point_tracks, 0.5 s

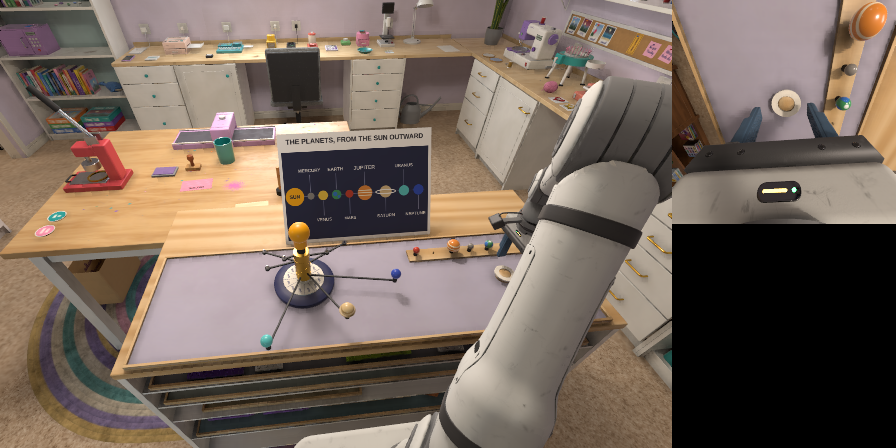R 424 96 774, 0 74 67, -17 -67 73, 65. Base. Camera 658, 0 -74 -67
0: (530.2, 226.5, 0.693)
1: (520.2, 276.5, 0.743)
2: (500.3, 249.8, 0.805)
base: (0.000, 0.000, 0.000)

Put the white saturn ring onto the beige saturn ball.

0: (528.7, 229.9, 0.700)
1: (519.0, 279.2, 0.750)
2: (499.4, 252.6, 0.812)
